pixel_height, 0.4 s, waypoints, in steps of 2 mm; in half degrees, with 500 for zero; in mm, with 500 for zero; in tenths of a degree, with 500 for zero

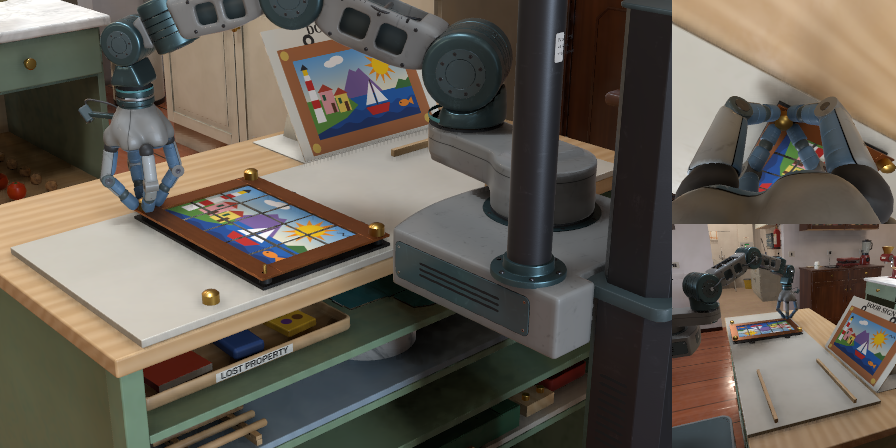R -321 646 1676, 1 100 0, 93 -1 38, 20, tips 0 -20 156, 19 0 156, 0 19 156, -20 0 156. Base. Camera 1493, -1 38 92, 100 2 0

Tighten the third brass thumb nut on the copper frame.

R144196425501548500485t500506497i489500494m500488494r512500494 B500500500
